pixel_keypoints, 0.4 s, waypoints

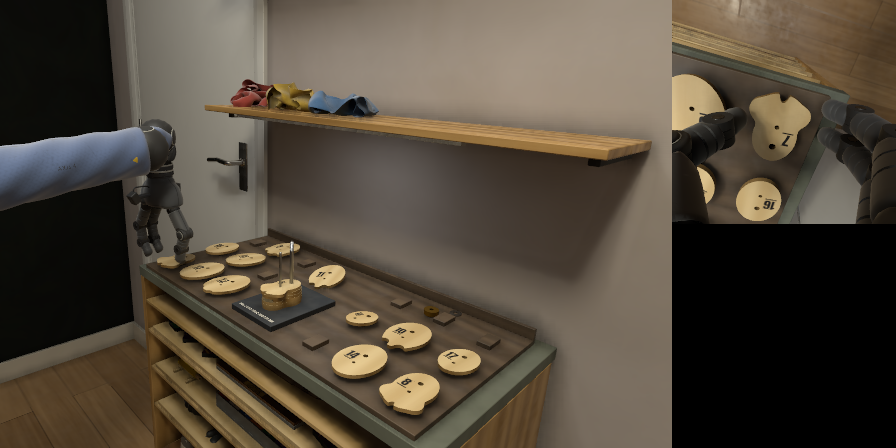R -399 61 1121, -3 95 30, -84 -18 51, 73, tips 0 -49 176, 15 47 178, -15 47 178. Base. Camera 441, 4 -96 -28

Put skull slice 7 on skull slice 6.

R330471506348551504321537507t500499500i500500500m500500500 B500500500
